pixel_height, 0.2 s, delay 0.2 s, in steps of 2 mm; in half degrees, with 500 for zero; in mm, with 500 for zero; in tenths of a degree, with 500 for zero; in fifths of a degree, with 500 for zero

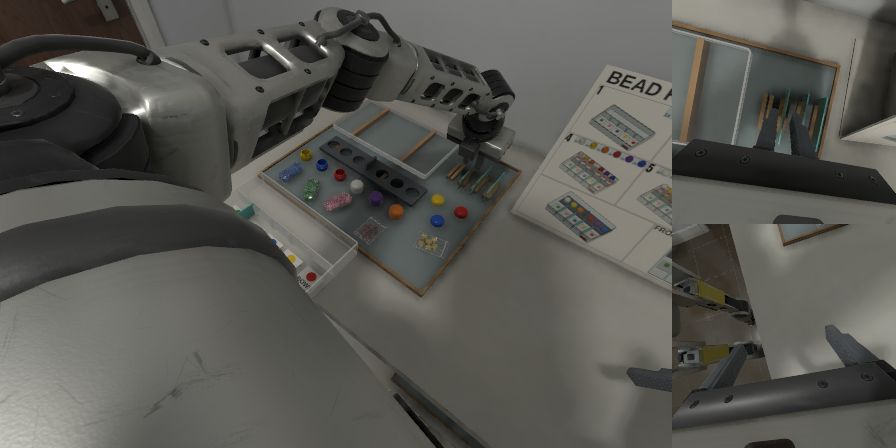R 310 400 40, -35 86 36, 71 0 70, 110. L 302 477 538, 28 91 30, 74 0 -68, 18. Base. Head 50 53. Camera 1343, 0 80 61, 100 0 0

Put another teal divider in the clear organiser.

R626421472 L469169419500499500500 B500500500
